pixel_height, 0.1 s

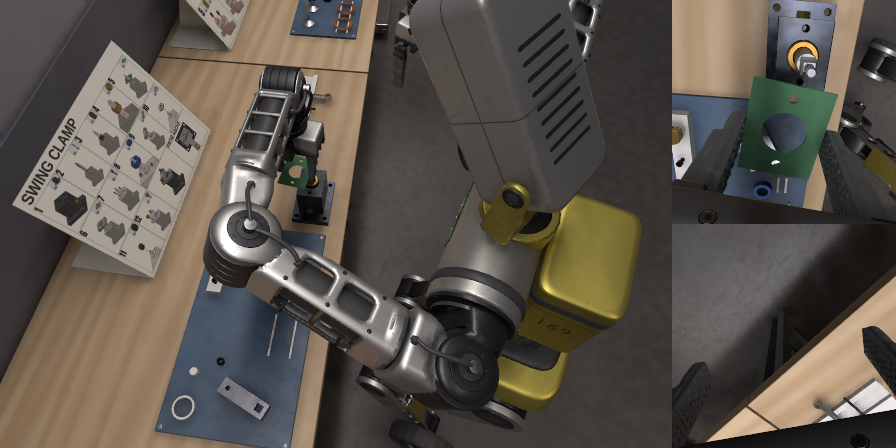R 150 664 765, 0 100 0, -65 0 -76, 110. L -95 717 542, 0 100 0, 96 0 -28, 55. Base. Camera 898, -2 87 50, 100 2 0

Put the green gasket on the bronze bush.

R415063234500500500500 L305155180500486500490 B500500500
